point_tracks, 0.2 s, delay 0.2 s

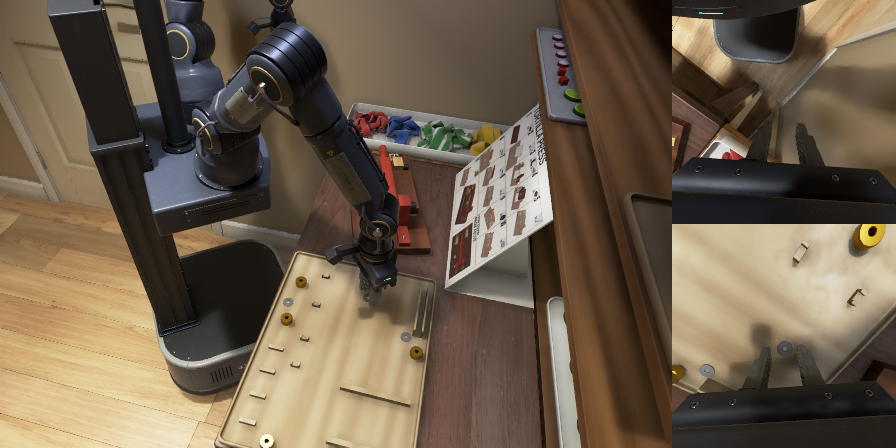R 70 144 1016, -4 72 70, -42 -64 64, 32. L -146 -441 1392, -3 71 70, -40 -65 64, 30. Base. Camera 1601, 3 -71 -70
0: (373.4, 252.9, 0.932)
1: (373.9, 300.1, 0.999)
2: (362.5, 281.9, 1.033)
10: (282.9, 30.4, 1.308)
11: (281.9, 67.6, 1.408)
12: (287.5, 75.4, 1.376)
base: (0.000, 0.000, 0.000)

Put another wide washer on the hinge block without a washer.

0: (373.4, 252.8, 0.934)
1: (373.9, 299.9, 1.001)
2: (362.5, 281.8, 1.034)
10: (282.8, 30.4, 1.307)
11: (281.9, 67.6, 1.408)
12: (287.5, 75.4, 1.375)
